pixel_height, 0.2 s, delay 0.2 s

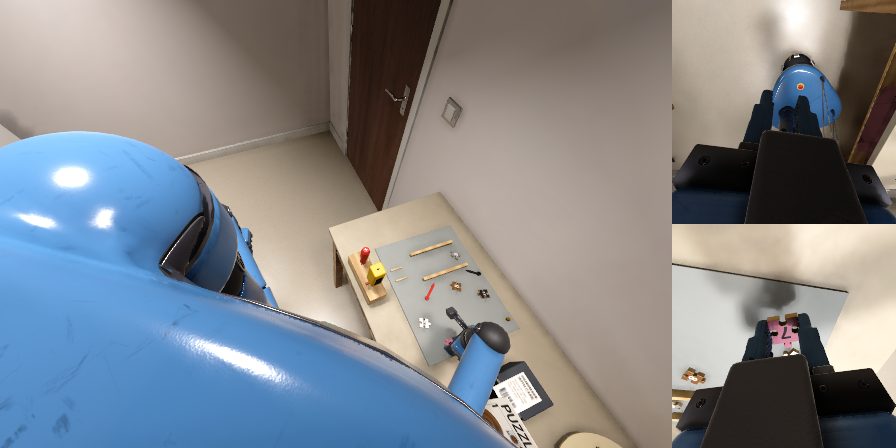R 380 876 71, 0 100 1, -79 0 -62, 32. L -306 743 337, 0 100 0, 99 0 15, 26. Base. Camera 948, 0 85 52, 100 0 0

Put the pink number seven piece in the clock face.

R454344085499500500497 L244253205 B500500500
